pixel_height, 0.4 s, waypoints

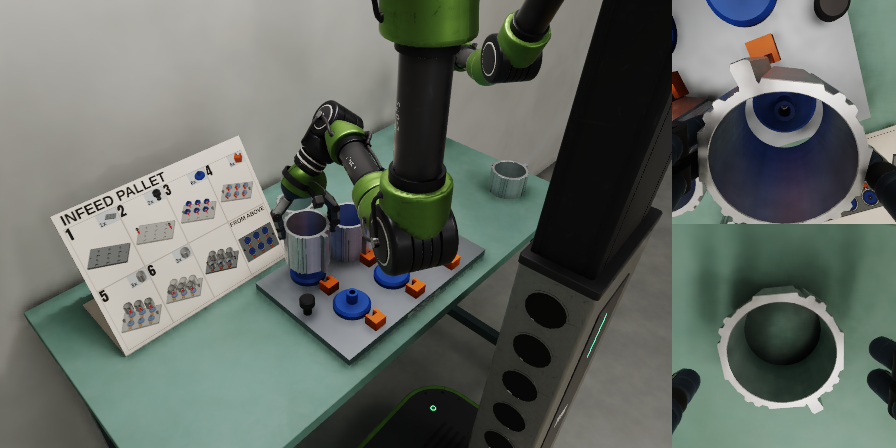R 250 772 1466, 0 100 0, 85 0 -52, 112, tips 0 -66 145, 12 63 146, -12 63 146. L -63 711 881, 1 100 -1, -94 0 -33, 88, tips 0 52 145, 12 -52 147, -12 -53 147. Base. Camera 864, 0 62 78, 100 0 0

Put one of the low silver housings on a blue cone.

R418129059500499500502t500499500i500502500m500502500 L305240115498500499486t500475498i500523499m500521499 B500500500
